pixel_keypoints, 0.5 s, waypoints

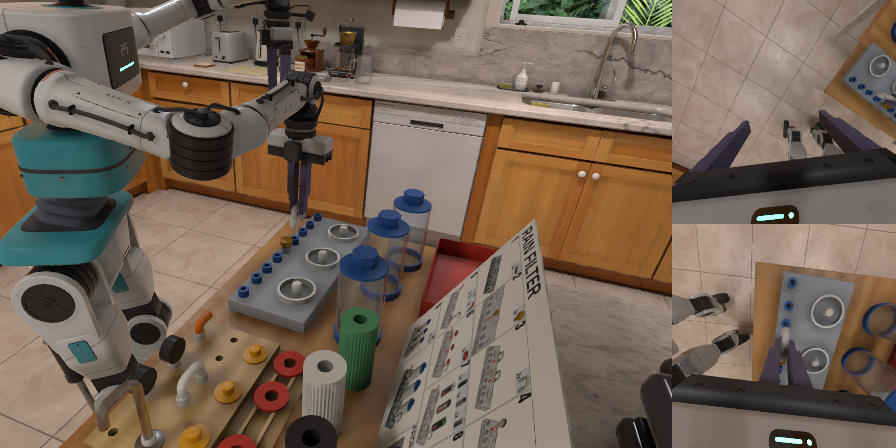R -84 -38 953, -7 88 47, 93 23 -29, 12. L -158 -362 1172, -5 88 47, 35 46 -82, 128. Base. Camera 536, 5 -88 -47

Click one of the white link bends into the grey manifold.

R463409516458482514466485517 L441233500449311500436295500 B500500500
